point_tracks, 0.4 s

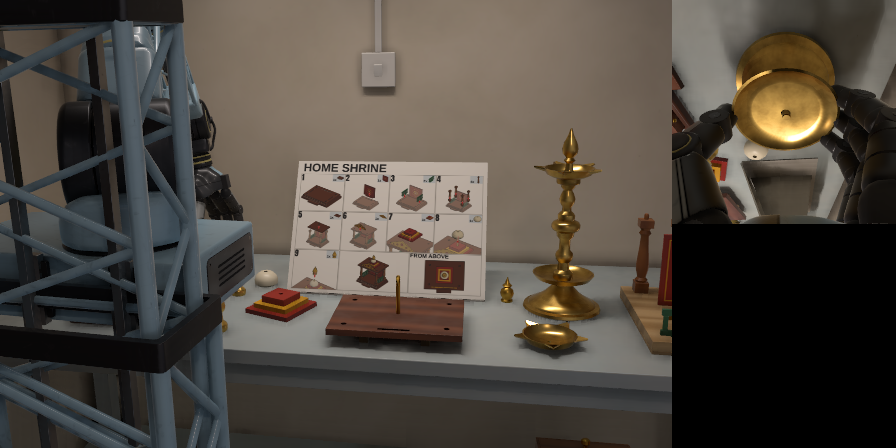R -281 39 1674, 19 96 21, 31 -26 92, 105, tips 0 -64 176, 30 54 178, 0 65 178, -30 57 178. Camera 521, -2 -97 -25
0: (204.6, 190.0, 1.649)
1: (203.2, 247.0, 1.616)
2: (227.9, 232.3, 1.731)
3: (0.000, -0.064, 0.176)
4: (0.030, 0.054, 0.178)
5: (0.000, 0.065, 0.178)
6: (-0.030, 0.057, 0.178)

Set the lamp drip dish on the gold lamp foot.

0: (205.0, 192.1, 1.651)
1: (205.2, 248.1, 1.626)
2: (226.8, 235.1, 1.726)
3: (0.000, -0.047, 0.176)
4: (0.030, 0.045, 0.178)
5: (0.000, 0.056, 0.179)
6: (-0.030, 0.047, 0.178)
